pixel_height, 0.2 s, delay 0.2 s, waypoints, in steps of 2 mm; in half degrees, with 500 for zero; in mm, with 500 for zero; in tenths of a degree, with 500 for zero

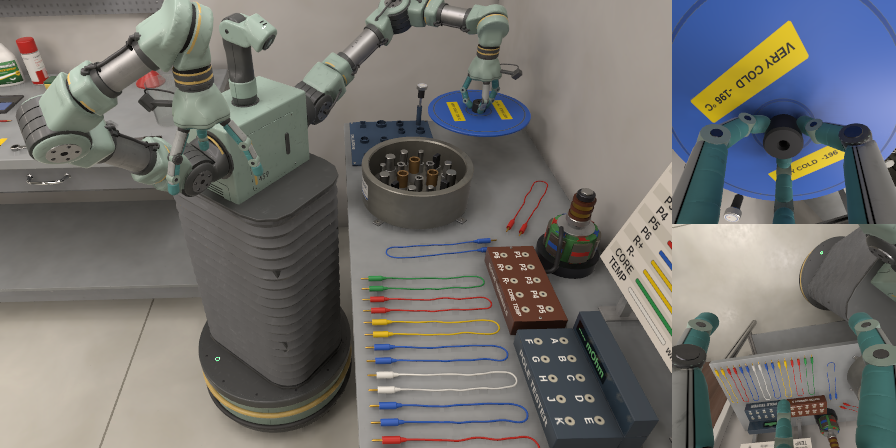R -228 474 761, 0 100 0, 63 0 78, 142, tips 0 -82 147, 71 41 147, -71 41 147. L 404 680 1390, 0 100 0, -4 0 -100, 33, tips 0 24 146, 21 -13 146, -21 -12 145. Base. Camera 1707, -2 63 78, 100 2 0

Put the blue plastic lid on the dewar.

R211165616500500500500i500500500 L462115514500500500485t500473485i468520477m532519478 B500501499
